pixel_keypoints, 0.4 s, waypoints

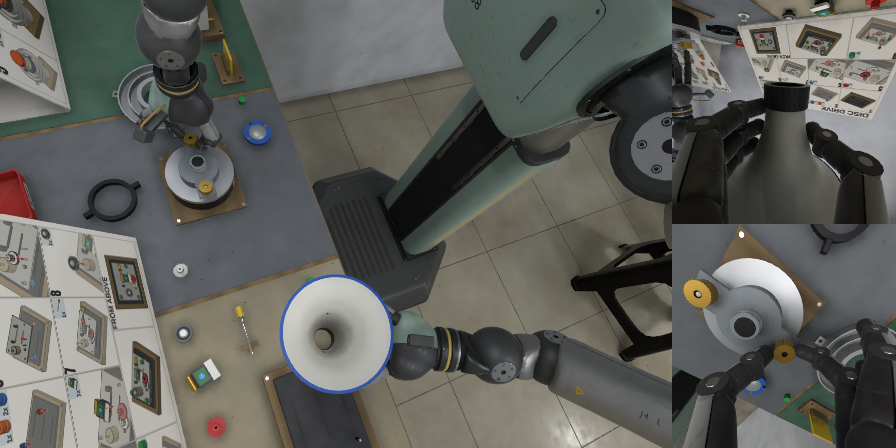R -252 -150 738, -20 34 92, -88 -47 -2, 20, tips 0 -20 145, 23 78 145, 0 18 147, -23 84 142. L -11 154 585, -99 -12 -4, -9 91 -39, 38, tips 0 29 145, 23 -25 146, 0 -26 146, -23 -33 146. Base. Camera 766, 20 -34 -92

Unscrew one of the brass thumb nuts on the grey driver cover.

R345304500357387491351350510t500495500i500519488m500505500r500514491 L577680500490690505492643495t500490498i500505499m500507499r500506499 B500500500
